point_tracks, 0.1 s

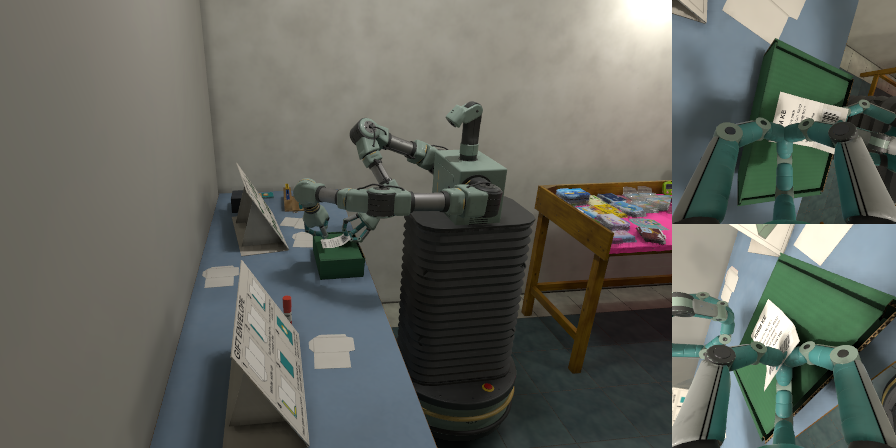R 38 50 1905, -76 63 16, 64 67 38, 1, tips 0 -10 131, 7 4 131, -7 4 131. L -52 41 1869, 21 65 73, 50 -72 49, 0, tips 0 7 133, 5 -3 134, -5 -2 133. Base. Camera 896, 0 -92 -40
0: (369.1, 216.4, 1.885)
1: (343.3, 234.3, 1.901)
2: (346.7, 237.9, 1.909)
3: (0.000, -0.010, 0.131)
4: (0.007, 0.004, 0.131)
5: (-0.007, 0.004, 0.131)
10: (313.3, 212.7, 1.781)
11: (322.4, 231.9, 1.874)
12: (319.7, 235.8, 1.864)
13: (0.000, 0.007, 0.133)
14: (0.005, -0.003, 0.134)
15: (-0.005, -0.002, 0.133)
base: (0.000, 0.000, 0.000)

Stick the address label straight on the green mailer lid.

0: (369.1, 216.3, 1.885)
1: (343.3, 234.3, 1.901)
2: (346.7, 237.8, 1.909)
3: (0.000, -0.007, 0.130)
4: (0.003, 0.002, 0.129)
5: (-0.003, 0.002, 0.129)
10: (313.6, 213.0, 1.786)
11: (323.4, 231.1, 1.881)
12: (319.2, 237.0, 1.867)
13: (0.000, -0.007, 0.122)
14: (-0.014, 0.009, 0.114)
15: (0.014, 0.008, 0.115)
